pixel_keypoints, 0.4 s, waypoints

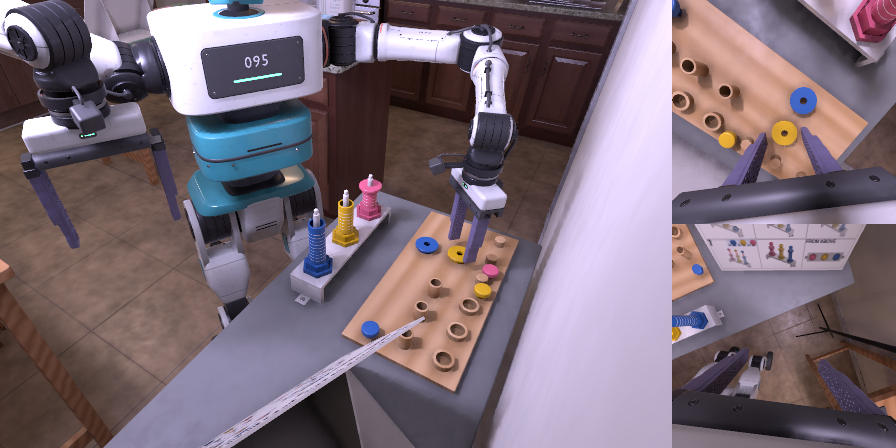R -308 -1 611, 0 78 62, -89 29 -36, 128. L 264 44 873, 0 78 62, -21 -61 77, 62. Base. Camera 626, 0 -78 -62

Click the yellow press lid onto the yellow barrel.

R261388500 L633473518614523516631561517 B500500500
